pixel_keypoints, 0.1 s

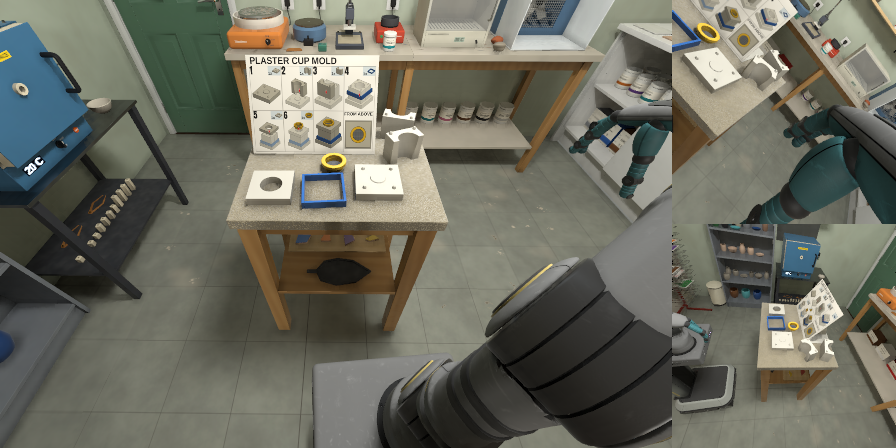R 376 -80 396, 0 65 76, -8 -76 65, 81, tips 13 -10 103, 18 89 104, 3 89 105. Base. Head -5 49. Camera 581, 0 -65 -76

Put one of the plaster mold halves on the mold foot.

R840282502789450501740384501 B513436542 E500500
